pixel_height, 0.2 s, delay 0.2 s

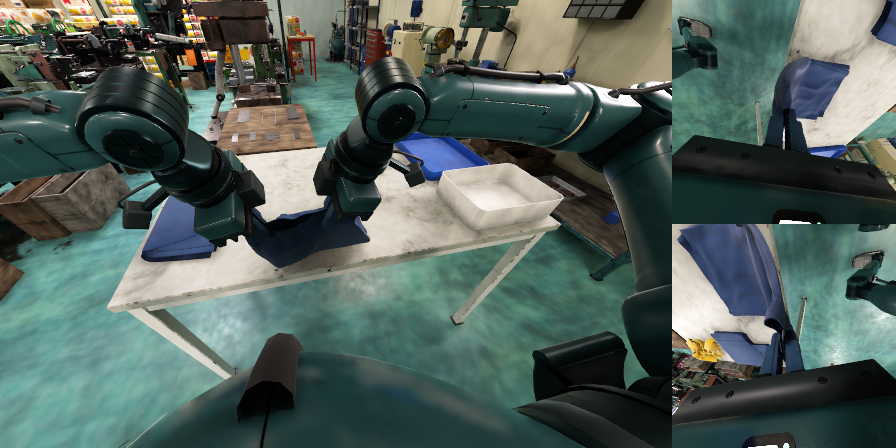R -14 261 288, -32 93 20, 24 28 -93, 6. L -123 261 259, 18 93 33, -24 -28 93, 5. Base. Head -12 44. Camera 508, 0 69 72, 100 0 0

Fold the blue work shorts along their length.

R327215254497499499494 L259227253497500499495 B500500500
